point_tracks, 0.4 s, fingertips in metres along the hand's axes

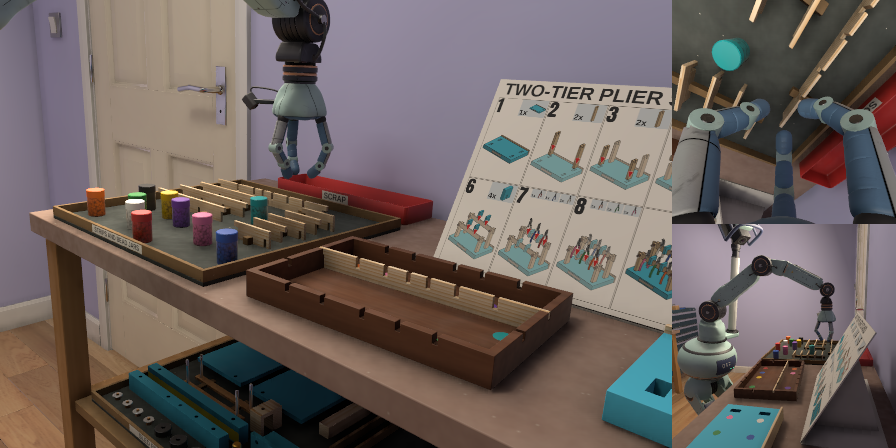R -67 -97 1061, -4 97 25, 67 -17 73, 32, tips 0 -24 146, 21 12 147, -21 12 147. Base. Camera 280, 4 -96 -26
0: (298.6, 99.1, 1.030)
1: (286.5, 169.7, 1.042)
2: (307.6, 166.7, 1.080)
3 thumb: (0.000, -0.024, 0.146)
4 index: (0.021, 0.012, 0.147)
5 middle: (-0.021, 0.012, 0.147)
base: (0.000, 0.000, 0.000)

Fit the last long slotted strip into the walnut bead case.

0: (284.0, 106.9, 1.093)
1: (272.4, 173.3, 1.106)
2: (293.1, 170.4, 1.144)
3 thumb: (0.000, -0.024, 0.147)
